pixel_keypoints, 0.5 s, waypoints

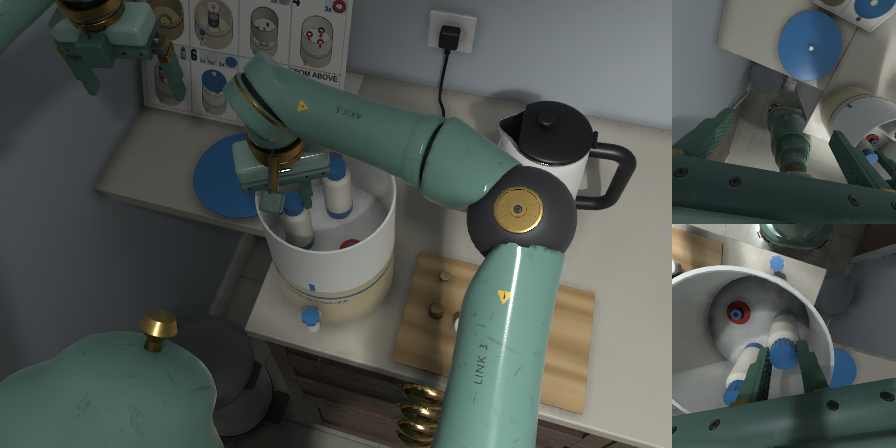R -60 -31 808, 6 50 86, -98 21 -5, 29. L -264 -180 780, 6 50 86, 99 9 -12, 110. Camera 919, -6 -50 -86

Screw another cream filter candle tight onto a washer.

R443386502462469498449464505 L263184500
